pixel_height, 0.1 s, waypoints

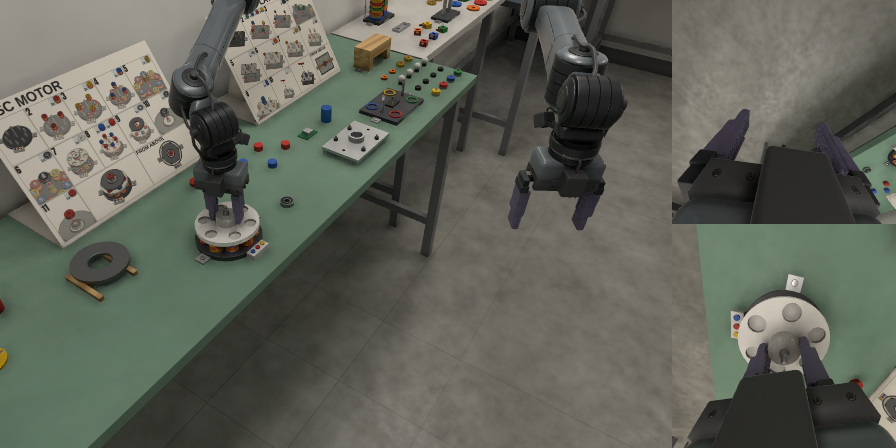R -204 724 865, 0 100 0, -98 0 19, 43. L 354 560 675, 0 100 0, -100 0 0, 94. Base. Camera 788, 2 65 76, 100 -3 0

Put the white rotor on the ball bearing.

R225215061500500500490 L546218228 B500500500
